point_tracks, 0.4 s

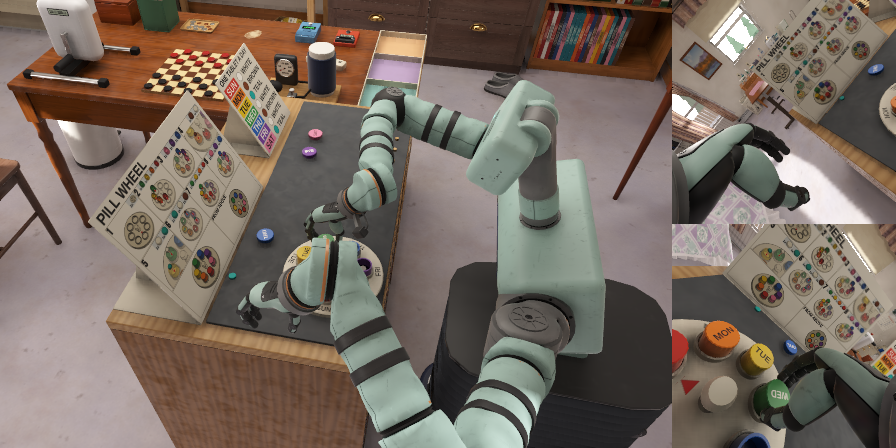R -24 35 1119, -2 70 72, -94 -26 24, 38, tips 13 14 105, 18 64 105, 3 65 105. L -95 151 790, 0 70 72, 96 21 -20, 45, tips 13 -11 105, 18 -69 106, 3 -68 105. Camera 881, 1 -70 -72
0: (324.1, 198.7, 1.033)
1: (336.4, 242.7, 1.112)
2: (311.8, 235.5, 1.125)
3: (0.013, 0.014, 0.105)
4: (0.018, 0.064, 0.105)
5: (0.003, 0.065, 0.105)
10: (265.8, 272.2, 0.704)
11: (293.1, 326.6, 0.784)
12: (253.4, 316.0, 0.797)
13: (0.013, -0.011, 0.105)
14: (0.018, -0.069, 0.106)
15: (0.003, -0.068, 0.105)

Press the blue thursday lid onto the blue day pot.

0: (315.9, 189.9, 1.023)
1: (331.3, 235.0, 1.102)
2: (302.0, 227.4, 1.116)
3: (0.013, 0.009, 0.105)
4: (0.018, 0.069, 0.105)
5: (0.003, 0.069, 0.105)
10: (265.9, 272.1, 0.704)
11: (293.2, 326.6, 0.784)
12: (253.4, 315.9, 0.797)
13: (0.013, -0.010, 0.105)
15: (0.003, -0.069, 0.106)
